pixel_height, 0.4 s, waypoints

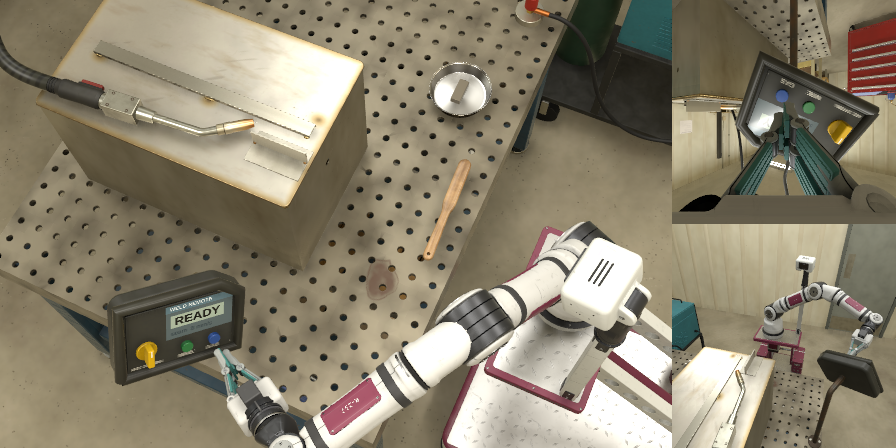R -284 1563 436, -53 37 76, -82 0 -57, 0. Camera 1976, -5 91 40, 100 6 0

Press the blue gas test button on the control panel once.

R220347384500499500500
